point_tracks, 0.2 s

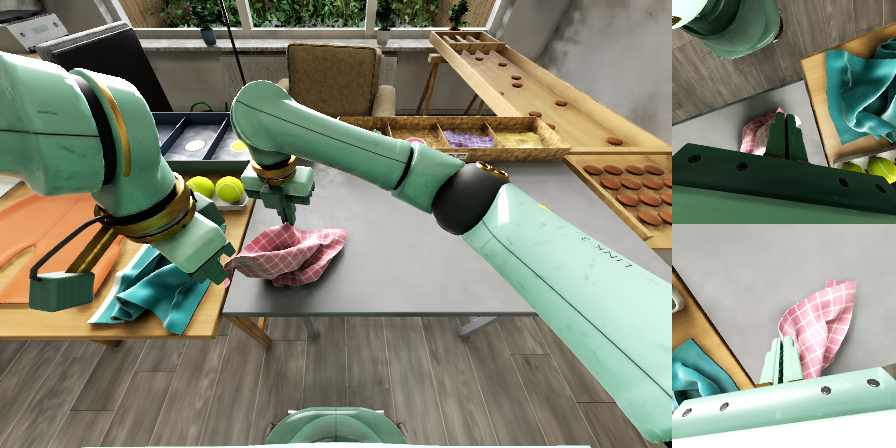R -98 -11 462, -1 61 79, 99 13 -9, 2. L -169 69 314, 1 62 78, -84 -42 34, 2. Base. Head 0 52. Camera 1206, 0 -62 -78
0: (276.1, 171.1, 0.367)
1: (282.4, 216.7, 0.463)
2: (292.9, 218.1, 0.461)
10: (161.8, 216.8, 0.220)
11: (209.6, 268.2, 0.318)
12: (219.7, 275.8, 0.310)
base: (0.000, 0.000, 0.000)
head: (-0.002, 0.901)

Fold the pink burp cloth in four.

0: (286.2, 158.6, 0.354)
1: (289.8, 207.5, 0.451)
2: (301.4, 210.3, 0.447)
10: (162.0, 204.2, 0.218)
11: (210.2, 258.9, 0.317)
12: (219.8, 267.7, 0.308)
head: (-0.003, 0.900)
